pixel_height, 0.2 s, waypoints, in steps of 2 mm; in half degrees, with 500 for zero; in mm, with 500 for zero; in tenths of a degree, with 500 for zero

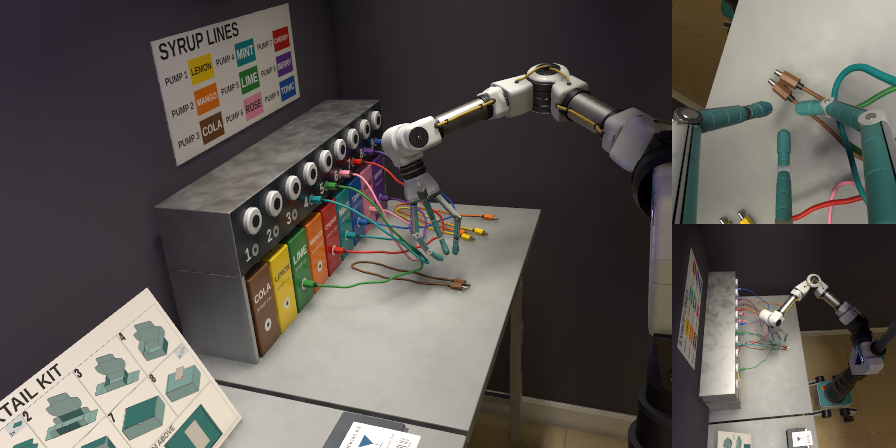R 196 721 1397, 30 92 -23, -80 38 46, 29, tips 0 -21 199, 18 10 200, -18 10 200. Base. Camera 1681, -4 41 91, 99 10 0

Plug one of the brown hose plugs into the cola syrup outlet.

R446253478504513497501t500500501i500500500m500501500 B500501500
